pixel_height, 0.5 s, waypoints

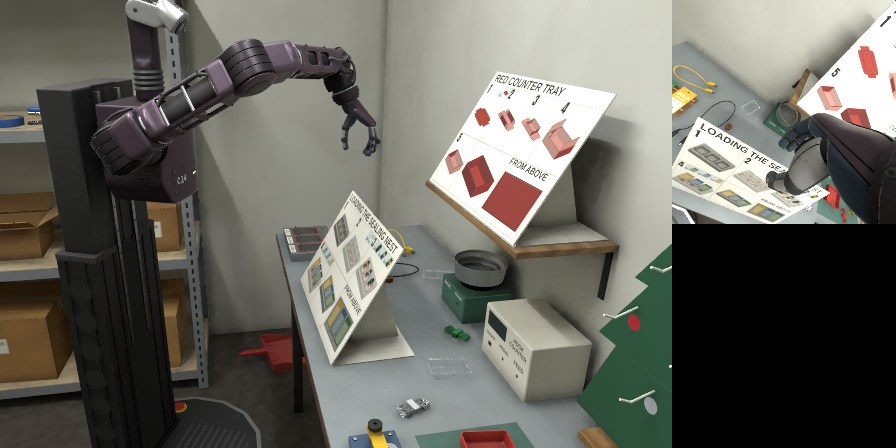R 49 287 1284, -23 97 -3, 97 23 6, 37, tips 13 18 104, 18 66 105, 3 69 105, -10 71 102, -23 73 92. Base. Camera 705, 0 35 94, 100 -1 0

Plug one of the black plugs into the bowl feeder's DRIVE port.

R369192303500483513513t500490501i500504500m500501500r500500500l500499500
